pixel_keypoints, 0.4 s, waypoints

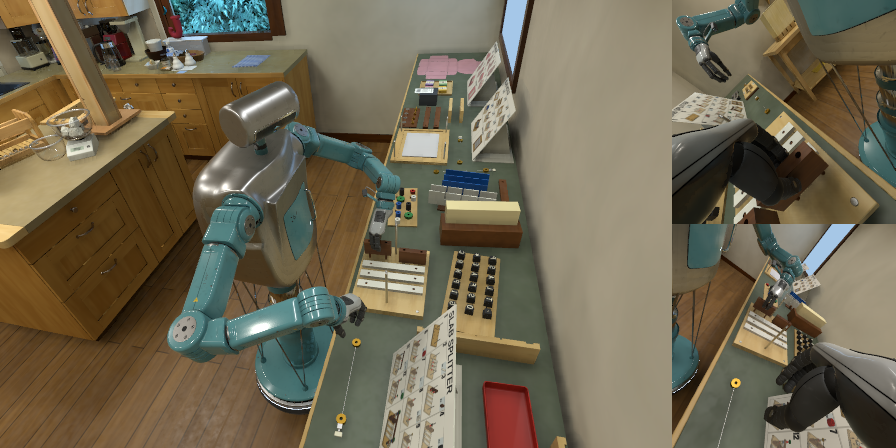R 31 259 979, 9 77 63, 63 -53 56, 32, tips 15 23 125, 21 71 126, 4 70 125. L 146 75 1381, 8 77 63, 32 -62 72, 14, tips 15 -29 124, 20 -59 125, 3 -57 125. Base. Camera 1893, -9 -77 -63

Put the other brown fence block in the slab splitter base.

R508605500504663498519639502t500500500i500501500m500500500 L539494504541529500538535507t500480493i500510496m501511494 B500500500
